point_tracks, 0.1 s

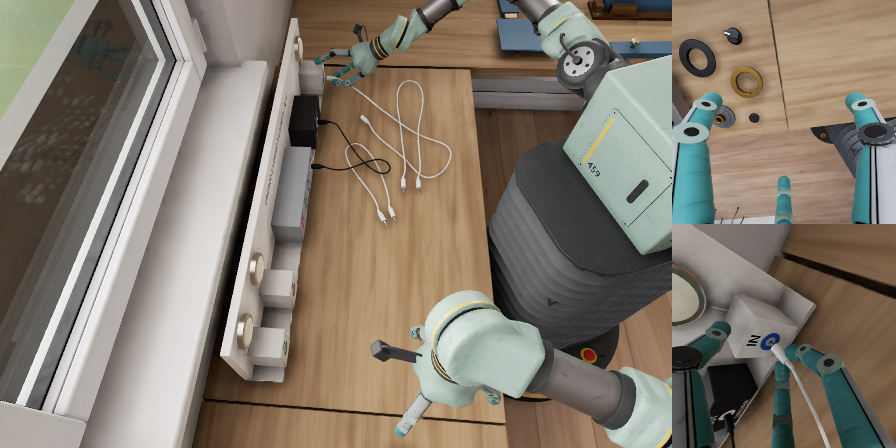R -1 -437 1338, -75 28 60, 66 43 62, 49, tips 0 -73 147, 11 4 148, -12 4 148. L 150 238 666, 4 51 86, -29 -82 50, 142, tips 0 82 147, 71 -41 147, -71 -41 147. Base. Camera 1690, -4 -51 -86
0: (366.5, 55.4, 1.266)
1: (326.9, 68.5, 1.317)
2: (342.2, 83.1, 1.359)
3: (0.000, -0.073, 0.147)
4: (0.011, 0.004, 0.148)
5: (-0.012, 0.004, 0.148)
10: (450.4, 363.9, 0.563)
11: (415.4, 332.3, 0.706)
12: (459.6, 441.7, 0.625)
13: (0.000, 0.082, 0.147)
14: (0.071, -0.041, 0.147)
15: (-0.071, -0.041, 0.147)
base: (0.000, 0.000, 0.000)

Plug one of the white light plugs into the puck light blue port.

0: (366.0, 54.9, 1.265)
1: (328.1, 69.6, 1.321)
2: (340.1, 81.0, 1.354)
4: (-0.001, 0.002, 0.143)
5: (0.000, 0.001, 0.143)
10: (450.3, 364.1, 0.563)
11: (415.3, 332.3, 0.706)
12: (459.4, 441.7, 0.625)
